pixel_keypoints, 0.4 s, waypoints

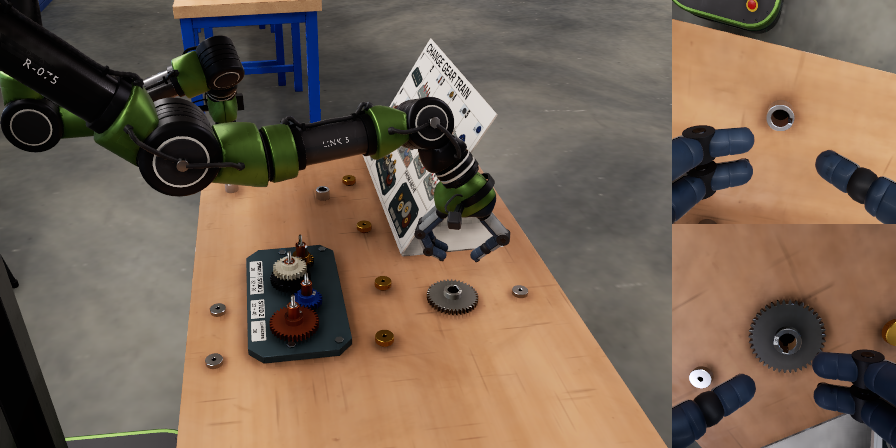R 194 54 1057, 2 84 54, -97 -13 23, 36, tips 0 -27 129, 12 26 130, -12 26 131. L -224 -141 1393, 2 84 53, -26 -51 82, 38, tips 0 29 129, 12 -27 131, -12 -27 131. Base. Camera 698, -2 -85 -53

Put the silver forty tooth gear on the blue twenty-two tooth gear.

R626470512635569512604563510t500500500i500500500m500500500 L387333509392402510395422507t500500500i500499500m500500500 B500500500
